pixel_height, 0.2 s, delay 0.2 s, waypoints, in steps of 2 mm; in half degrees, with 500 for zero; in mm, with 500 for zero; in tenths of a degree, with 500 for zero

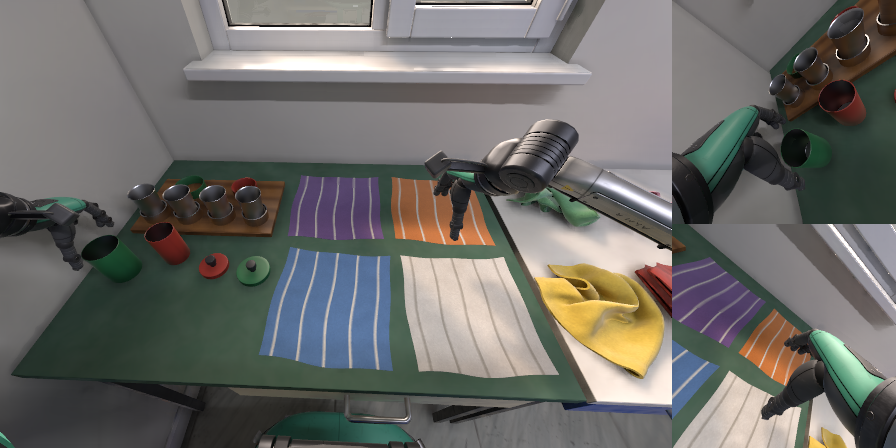R 216 368 358, 0 100 0, 4 0 100, 96, tips 15 -12 123, 21 106 124, 4 106 125, -13 107 122, -28 104 102. L -494 414 320, -14 99 -2, 10 -1 -99, 92, tips 15 6 124, 24 -100 126, 6 -100 126, -10 -40 66, -21 -39 59. Base. Camera 1310, 0 75 66, 100 0 0

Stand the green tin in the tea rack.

R446210471500500500500 L098249435500500500499t500500500i500501500m501501500r500500499l500500500 B500500500
